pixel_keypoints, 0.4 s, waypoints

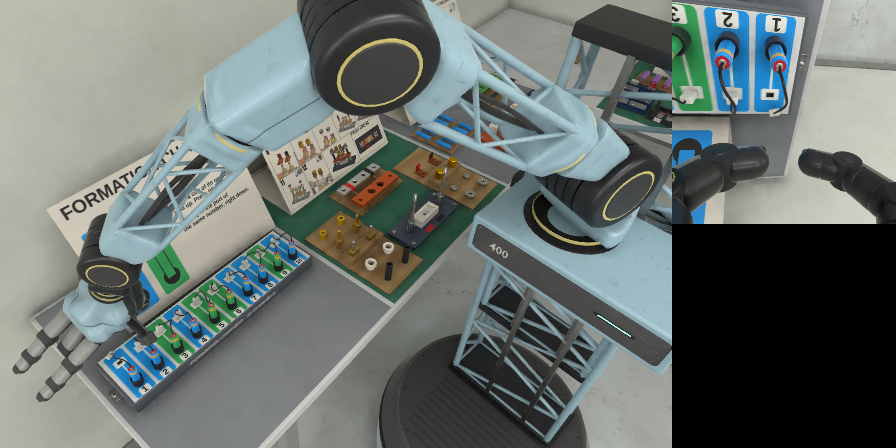R -415 200 905, -38 59 71, -58 45 -68, 23, tips 0 -24 157, 30 125 157, 0 22 161, -30 125 157. Base. Camera 915, 1 -71 -70

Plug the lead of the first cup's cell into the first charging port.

R267622510277653514257682511t500500501i500499501m500500500r500500500 B500500500
